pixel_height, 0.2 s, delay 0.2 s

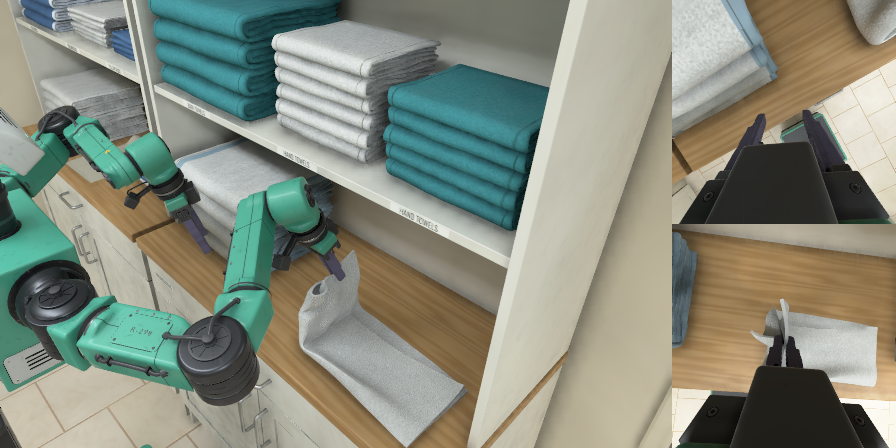R 4 645 810, 33 90 29, 70 -2 -72, 5. L -285 648 930, 29 95 12, 33 2 -95, 54. Camera 810, 0 55 84, 100 0 0

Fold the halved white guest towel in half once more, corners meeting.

R365292166500501498499 L203238161500500500500
